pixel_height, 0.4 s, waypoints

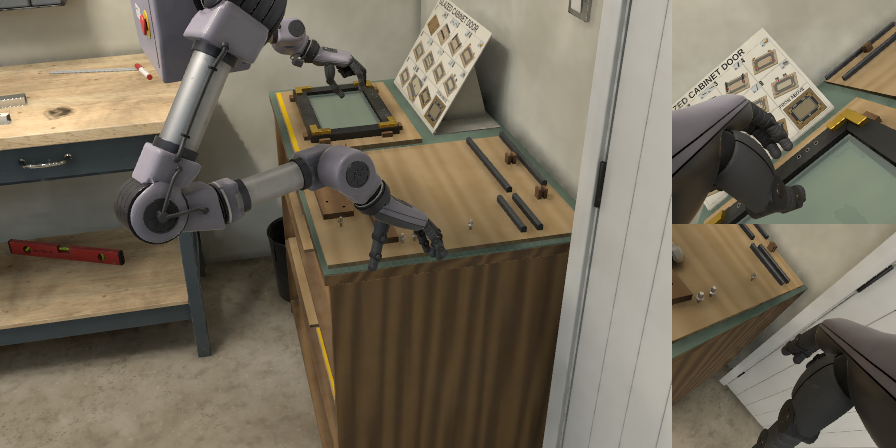R 89 750 1153, 3 100 -9, 91 1 42, 96, tips 15 -12 123, 26 105 124, 5 106 125, -16 106 122, -40 102 103. L 11 739 1984, 35 94 1, -94 35 -4, 40, tips 15 -20 124, 23 -75 126, 5 -75 126, -11 -40 66, -27 -38 59. Base. Camera 843, -2 51 86, 100 4 0

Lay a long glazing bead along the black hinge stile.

R401256093 L349089104500500500499t500500500i500500500m500500500r500500500l500500500 B500499463
